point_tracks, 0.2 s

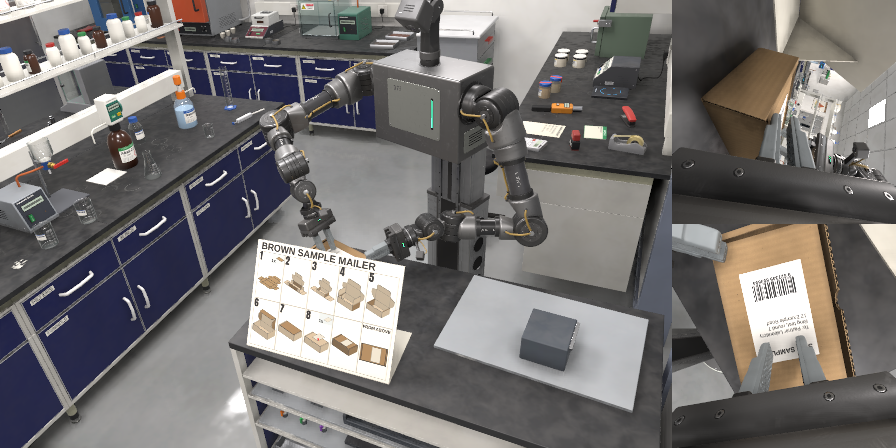R -25 81 1773, 37 89 28, -71 46 -54, 30. L 104 99 1718, -90 43 -9, -30 -75 -58, 9. Base. Camera 1995, -9 -84 -54
0: (312.8, 214.7, 1.739)
1: (332.6, 244.6, 1.786)
2: (321.4, 252.2, 1.760)
10: (403.1, 238.0, 1.729)
11: (367.4, 251.6, 1.710)
12: (370.0, 258.4, 1.726)
base: (0.000, 0.000, 0.000)

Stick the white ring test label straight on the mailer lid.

0: (313.6, 216.0, 1.738)
1: (333.4, 245.8, 1.786)
2: (322.2, 253.4, 1.759)
10: (402.8, 239.2, 1.731)
11: (367.2, 253.0, 1.711)
12: (369.9, 259.9, 1.729)
